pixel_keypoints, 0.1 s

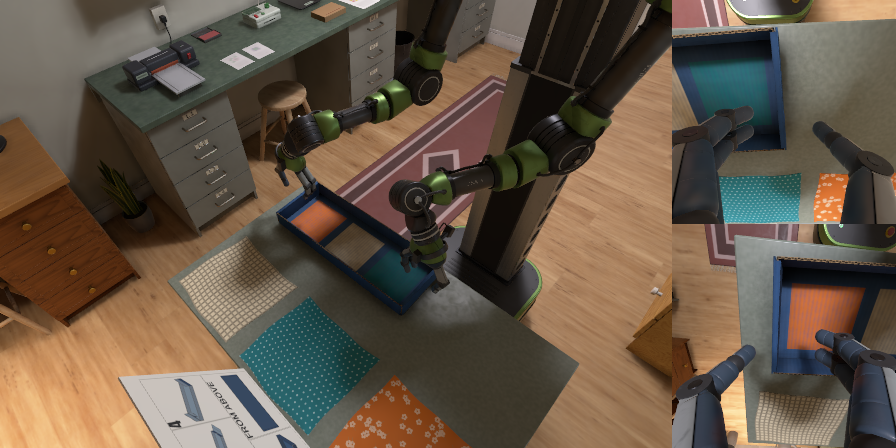R -118 -110 1201, 7 64 77, 82 41 -41, 66, tips 0 -41 146, 12 42 147, -12 42 147. L 212 128 981, 7 64 77, 60 59 -54, 65, tips 0 41 145, 12 -41 146, -12 -41 146. Base. Camera 950, -7 -64 -77

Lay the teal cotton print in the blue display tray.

R460407475454447473476458481t500500500i500498500m500499500 L587536488591598489572563489t500500500i500501500m500501500
